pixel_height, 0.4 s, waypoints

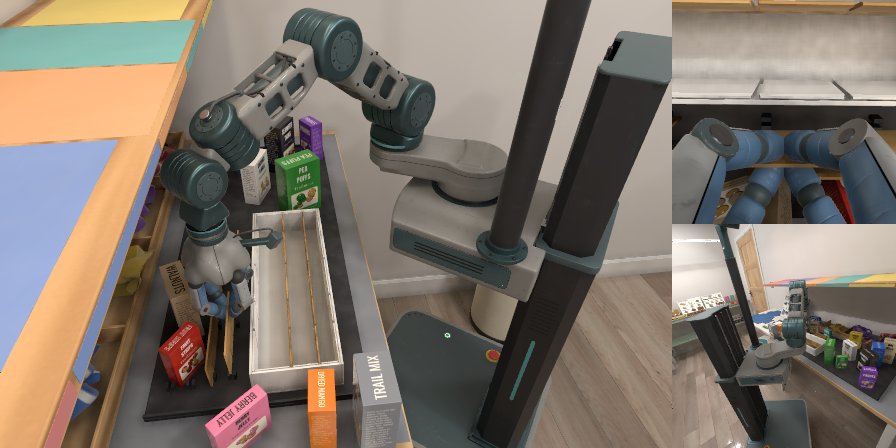R -193 620 562, 3 100 -1, -60 2 -80, 4, tips 0 -12 156, 12 0 156, 0 11 157, -11 0 157. Base. Camera 704, -1 62 79, 100 1 0

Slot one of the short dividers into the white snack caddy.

R233284127491455508496t500511494i482500489m500482489r519500489 B500500500
